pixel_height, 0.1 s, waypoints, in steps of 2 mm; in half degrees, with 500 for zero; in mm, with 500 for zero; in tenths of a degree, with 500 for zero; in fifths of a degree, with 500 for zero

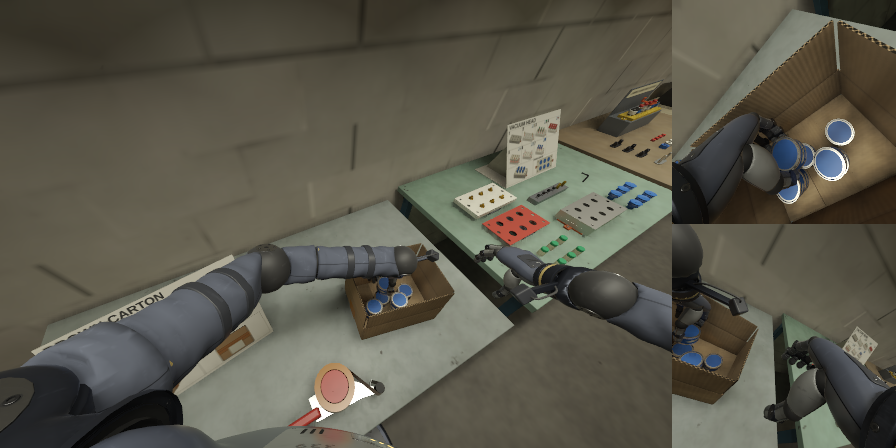R 383 507 296, -2 98 18, -11 -18 98, 76, tips 15 1 125, 21 92 125, 4 92 126, -13 93 122, -27 91 109. L 159 676 360, 7 97 -25, 25 -26 -93, 47, tips 15 -18 124, 20 -81 125, 4 -79 125, -13 -74 122, -28 -76 109. Base. Head 9 47. Camera 1573, 0 73 68, 100 0 0

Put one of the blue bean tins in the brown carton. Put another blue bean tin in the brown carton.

R487275533499501500499t500500500i500500500m500499500r500499500l499503499 L382290428500499499486t501471492i499520497m501510498r500500500l500500500 B500500500 E497500
